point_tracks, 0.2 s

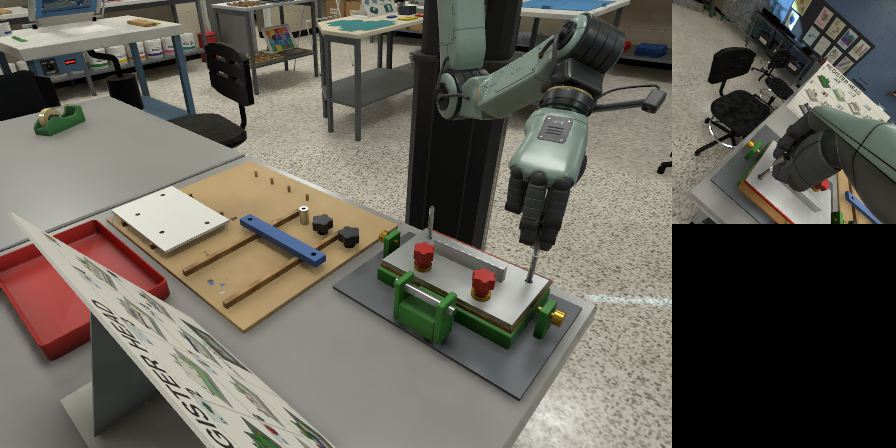R 286 12 623, -1 87 48, -58 39 -72, 7, tips 20 43 148, 31 68 150, 8 69 149, -13 50 68. Base. Camera 1399, -3 -84 -54
0: (561.5, 149.9, 0.565)
1: (541.9, 228.0, 0.633)
2: (537.2, 235.7, 0.613)
3: (0.020, 0.043, 0.148)
4: (0.031, 0.068, 0.150)
5: (0.008, 0.069, 0.149)
6: (-0.013, 0.050, 0.068)
base: (0.000, 0.000, 0.000)

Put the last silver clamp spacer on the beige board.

0: (551.7, 134.4, 0.563)
1: (532.2, 215.2, 0.628)
2: (528.4, 220.7, 0.614)
3: (0.021, 0.056, 0.144)
4: (0.030, 0.063, 0.148)
5: (0.008, 0.064, 0.147)
6: (-0.013, 0.052, 0.067)
